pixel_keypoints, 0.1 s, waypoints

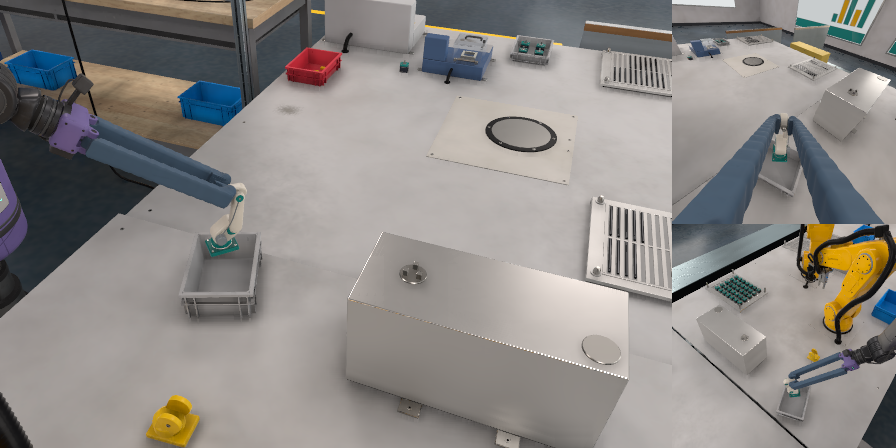R -228 -69 1112, 73 32 60, 35 58 -73, 18. Camera 912, 0 -78 -63

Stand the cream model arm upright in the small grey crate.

R323413507377445502379452513
